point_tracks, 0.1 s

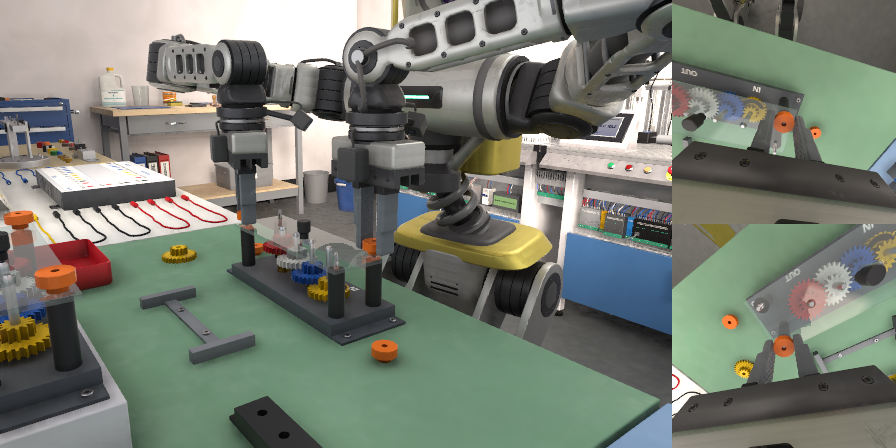R -131 -16 789, 0 97 26, 32 25 -91, 26. L 46 20 645, 0 97 25, 61 20 -77, 26. Base. Camera 285, 0 -97 -26
0: (241.8, 128.6, 0.758)
1: (242.8, 208.2, 0.810)
2: (248.2, 215.4, 0.768)
10: (375.3, 138.5, 0.615)
11: (386.8, 244.3, 0.627)
12: (361.1, 235.7, 0.663)
base: (0.000, 0.000, 0.000)

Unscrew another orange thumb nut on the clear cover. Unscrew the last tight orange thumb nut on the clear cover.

0: (241.9, 128.8, 0.758)
1: (241.5, 210.8, 0.796)
2: (249.5, 213.1, 0.782)
10: (375.2, 138.7, 0.613)
11: (380.9, 241.1, 0.640)
12: (365.3, 238.9, 0.649)
